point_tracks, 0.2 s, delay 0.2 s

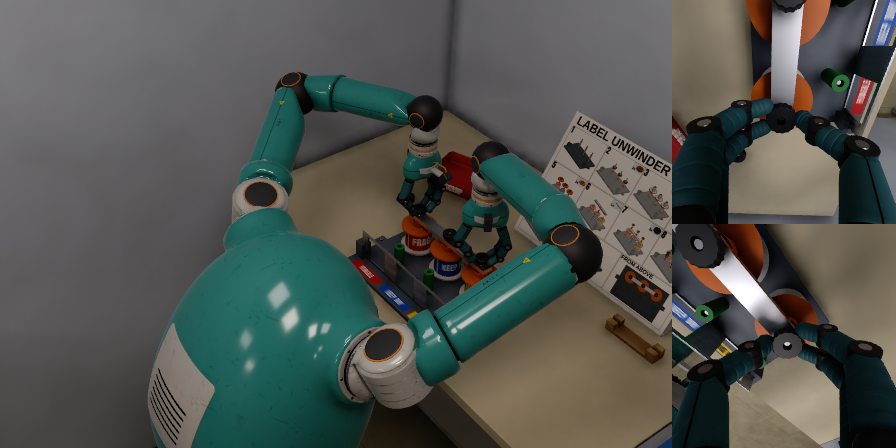R 291 65 1712, 3 77 63, 100 -1 -3, 19, tips 0 -17 144, 12 19 145, -12 19 145. L 181 -37 1839, 2 78 62, -82 37 -43, 19, tips 0 18 145, 12 -18 146, -12 -19 146. Base. Camera 2104, -2 -78 -63
0: (484.9, 208.5, 1.637)
1: (470.1, 255.4, 1.713)
2: (489.6, 255.4, 1.712)
3: (0.000, -0.017, 0.144)
4: (0.012, 0.019, 0.145)
5: (-0.012, 0.019, 0.145)
10: (421.3, 160.0, 1.764)
11: (411.7, 209.3, 1.830)
12: (425.9, 202.7, 1.847)
13: (0.000, 0.018, 0.145)
14: (0.012, -0.018, 0.146)
15: (-0.012, -0.019, 0.146)
base: (0.000, 0.000, 0.000)

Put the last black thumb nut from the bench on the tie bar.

0: (484.7, 207.9, 1.639)
1: (471.5, 250.0, 1.727)
2: (486.9, 259.7, 1.703)
3: (0.000, -0.019, 0.144)
4: (0.012, 0.020, 0.146)
5: (-0.012, 0.021, 0.146)
10: (421.2, 160.1, 1.765)
11: (409.0, 204.8, 1.844)
12: (427.9, 207.2, 1.837)
13: (0.000, 0.020, 0.145)
14: (0.012, -0.019, 0.146)
15: (-0.012, -0.021, 0.146)
